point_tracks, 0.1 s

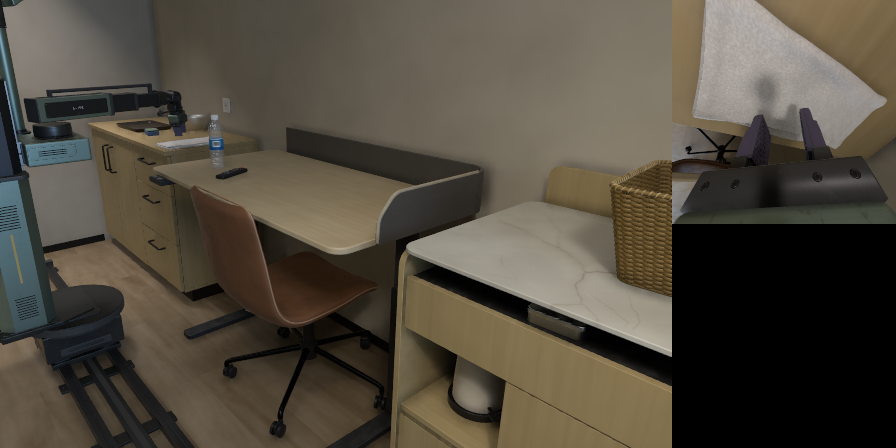R -809 -478 2636, 5 85 52, 15 -53 84, 38. Base. Camera 915, 0 -94 -33
0: (174.5, 108.7, 2.573)
1: (177.1, 133.2, 2.611)
2: (181.7, 129.0, 2.660)
base: (0.000, 0.000, 0.000)

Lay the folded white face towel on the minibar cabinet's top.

0: (165.9, 109.1, 2.562)
1: (166.7, 133.8, 2.594)
2: (175.1, 130.5, 2.639)
